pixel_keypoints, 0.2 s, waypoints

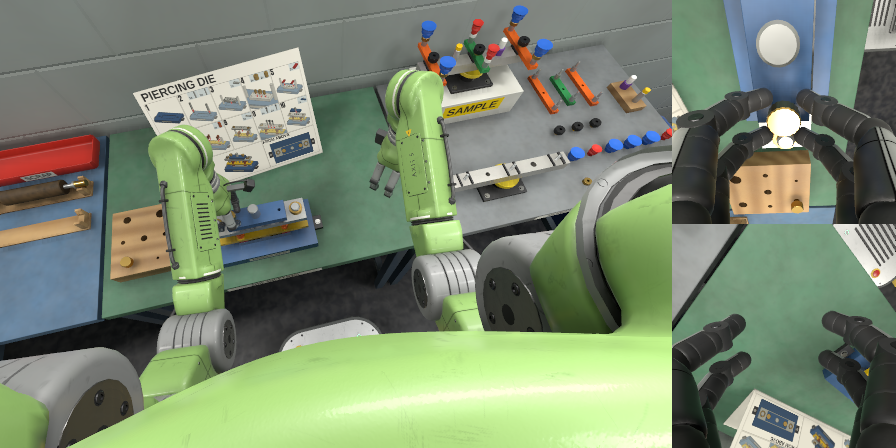R 130 -114 755, 0 38 92, -51 79 -33, 60, tips 18 -38 146, 18 38 147, -18 38 147, -18 -38 147. L -255 -18 753, 0 39 92, 16 91 -39, 18, tips 18 17 147, 18 -17 146, -18 -17 147, -18 17 147. Base. Head -13 67. Camera 842, 0 -39 -92

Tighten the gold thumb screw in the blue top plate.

R562382501561408502544448499t500500500i500500500m500500500r500499500 L375451500396494504390481497t500498500i500501500m500501500r500499500 E500500
